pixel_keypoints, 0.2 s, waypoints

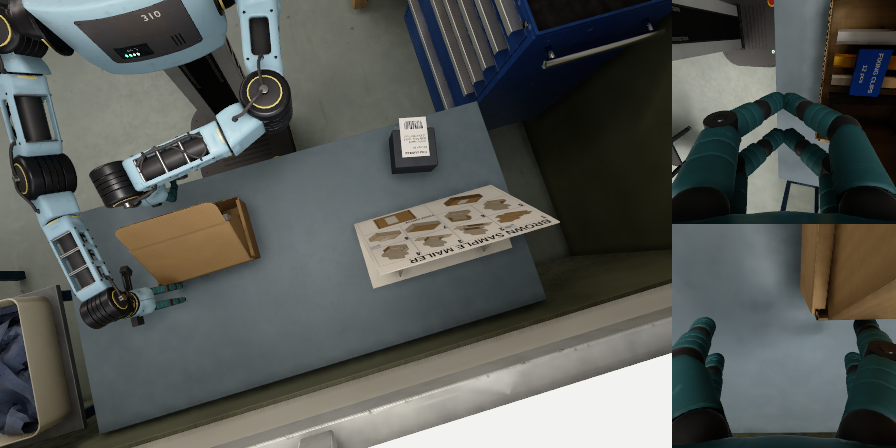R -478 202 1014, 0 13 99, 96 -28 3, 112, tips 18 -65 131, 19 66 131, -19 66 131, -19 -66 131. L -399 -89 897, -6 -9 99, 27 96 10, 0, tips 18 5 131, 19 -6 131, -19 -6 131, -19 6 131. Base. Camera 1110, 0 -13 -99

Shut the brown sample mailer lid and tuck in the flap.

R296618500296622500343603500t500500500i500500500m500500500r500500500 L304443483329448485326436485t500493497i500511495m500510495r500490496 B500500500
